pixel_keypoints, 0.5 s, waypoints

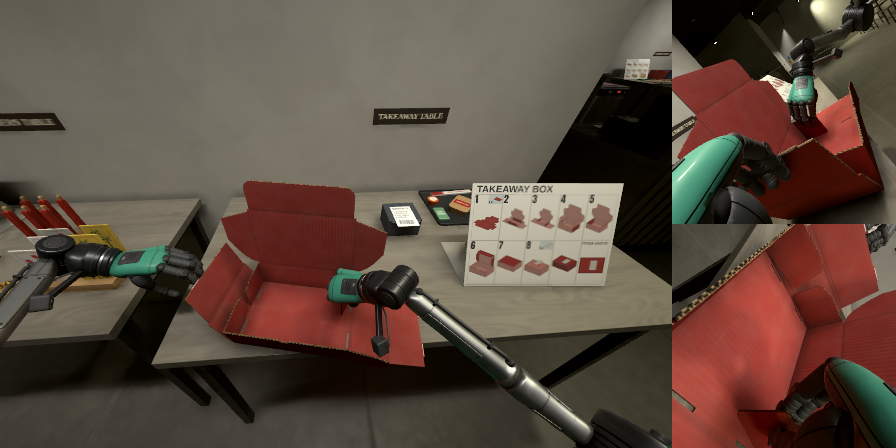R 24 193 609, 10 42 90, -98 -13 16, 0, tips 16 41 124, 20 54 125, 4 51 125, -13 49 121, -27 48 109. L -346 145 543, 47 63 62, -87 46 19, 53, tips 15 -13 124, 21 -81 125, 4 -81 125, -13 -81 122, -28 -83 110. Base. Head -5 35. Camera 1367, 1 -78 -63

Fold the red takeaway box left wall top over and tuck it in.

R505599501512611501504609501t503537479i499475486m500491495r501494497l500500500 L312544502351598499375578482t500500500i500500500m500500500r500500500l500501500 B500500500
